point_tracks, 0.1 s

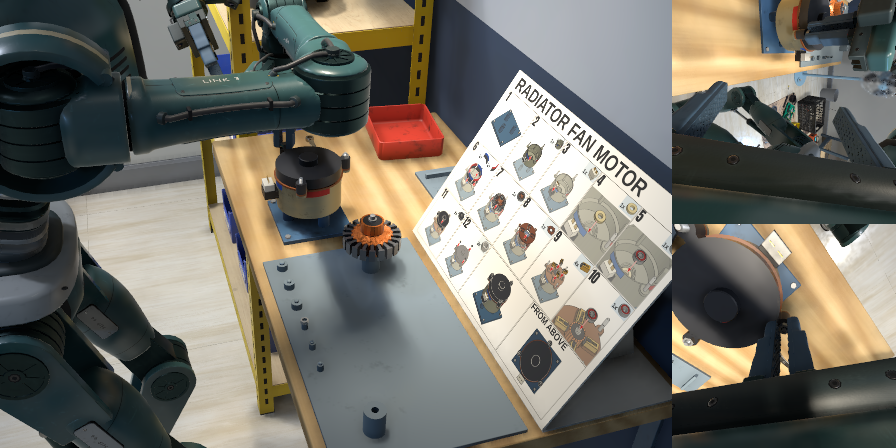R -84 -137 1215, -2 82 57, -98 -14 16, 9. L -206 -257 1291, 40 89 -23, -4 -24 -97, 110. Base. Camera 711, 1 -82 -57
0: (281.9, 68.5, 1.146)
1: (292.1, 139.3, 1.212)
2: (274.5, 137.1, 1.217)
10: (190.3, 15.9, 1.318)
11: (207.3, 56.4, 1.227)
12: (222.4, 88.9, 1.354)
base: (0.000, 0.000, 0.000)

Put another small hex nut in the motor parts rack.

0: (282.2, 68.5, 1.147)
1: (291.5, 138.1, 1.216)
2: (274.9, 138.2, 1.214)
